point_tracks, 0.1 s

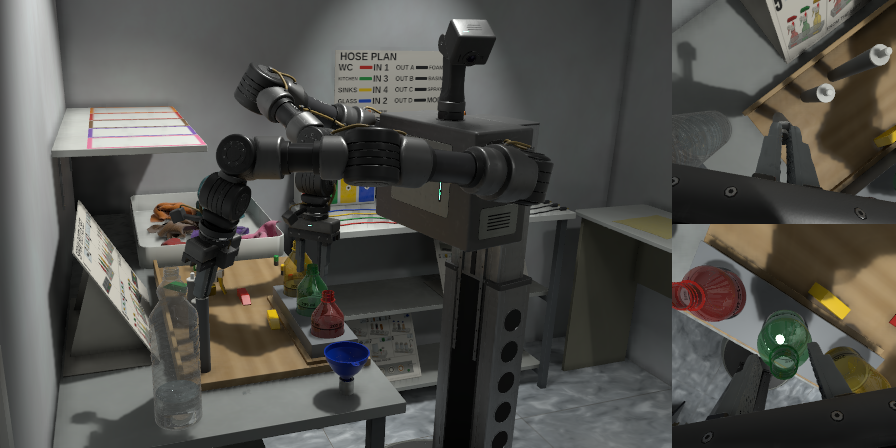R -55 103 1514, -5 97 22, -90 -14 41, 50. L -261 129 1290, -29 86 43, 51 -24 83, 8. Base. Camera 695, 2 -96 -29
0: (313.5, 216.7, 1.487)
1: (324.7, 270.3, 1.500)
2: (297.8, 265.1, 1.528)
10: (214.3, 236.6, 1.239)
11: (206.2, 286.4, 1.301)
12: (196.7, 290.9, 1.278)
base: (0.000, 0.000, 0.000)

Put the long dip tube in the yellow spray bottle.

0: (313.5, 216.8, 1.487)
1: (324.7, 270.3, 1.499)
2: (297.8, 265.1, 1.528)
10: (214.3, 236.6, 1.239)
11: (205.7, 286.7, 1.300)
12: (197.0, 290.8, 1.279)
